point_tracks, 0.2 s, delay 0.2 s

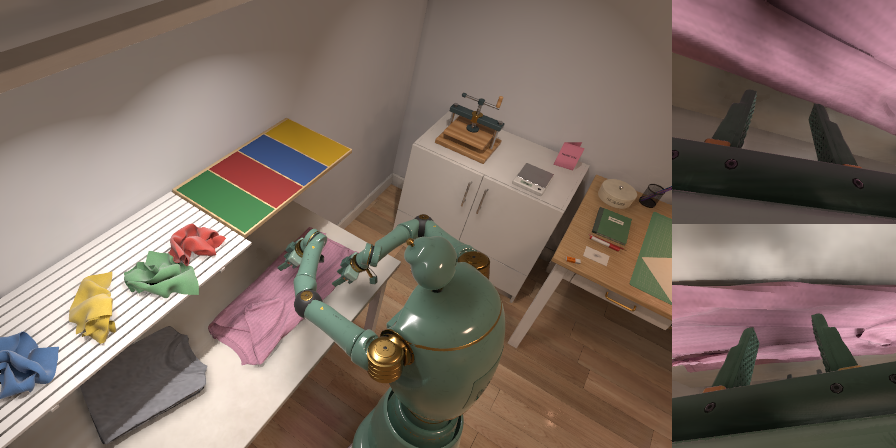R 8 207 1841, -57 46 68, -31 65 -69, 54. L -204 150 1878, -62 42 67, -31 65 -69, 54. Base. Camera 2302, 8 -71 -70
0: (355.7, 264.0, 1.759)
1: (340.0, 269.5, 1.867)
2: (334.2, 283.5, 1.815)
10: (300.5, 249.5, 1.798)
11: (279.7, 267.7, 1.852)
12: (286.9, 254.5, 1.904)
base: (0.000, 0.000, 0.000)

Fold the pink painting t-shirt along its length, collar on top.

0: (355.7, 264.0, 1.759)
1: (340.0, 269.5, 1.867)
2: (334.1, 283.5, 1.815)
10: (300.5, 249.5, 1.798)
11: (279.6, 267.7, 1.852)
12: (286.9, 254.5, 1.904)
base: (0.033, -0.012, -0.098)
